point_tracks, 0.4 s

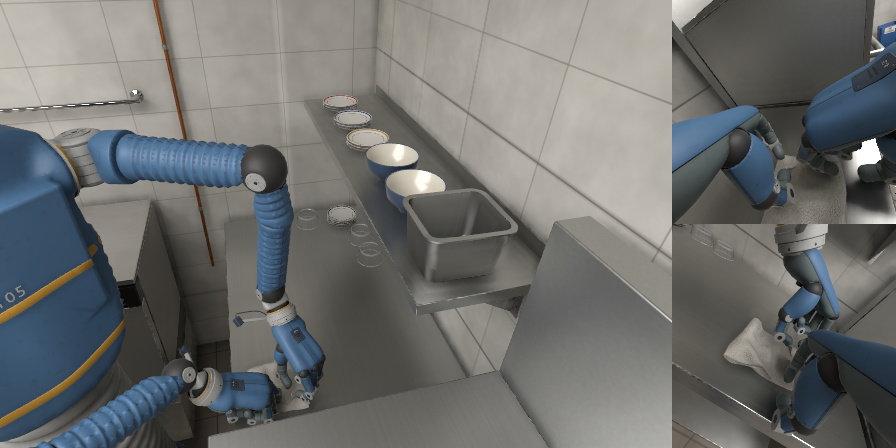R -235 547 1208, 3 81 59, 96 -18 20, 13, tips 30 47 176, 31 103 178, 11 70 119, -19 64 106. L -123 492 1237, -10 89 45, -76 -36 54, 9, tips 30 -50 176, 32 -101 179, 11 -70 120, -18 -65 107. Camera 2003, 0 -82 -58
0: (247.4, 388.6, 1.138)
1: (248.0, 414.2, 1.205)
2: (259.4, 411.1, 1.211)
3: (0.030, 0.047, 0.176)
4: (0.031, 0.103, 0.178)
5: (0.011, 0.070, 0.119)
6: (-0.019, 0.064, 0.106)
10: (295.5, 359.4, 1.183)
11: (289.8, 386.5, 1.245)
12: (296.8, 392.2, 1.229)
13: (0.030, -0.050, 0.176)
14: (0.032, -0.101, 0.179)
15: (0.011, -0.070, 0.120)
16: (-0.018, -0.065, 0.107)

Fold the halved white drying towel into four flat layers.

0: (247.5, 388.8, 1.138)
1: (248.1, 414.3, 1.205)
2: (259.5, 411.3, 1.212)
4: (0.031, 0.102, 0.178)
10: (295.7, 360.3, 1.185)
11: (290.1, 387.6, 1.247)
12: (297.1, 393.2, 1.231)
14: (0.031, -0.101, 0.179)
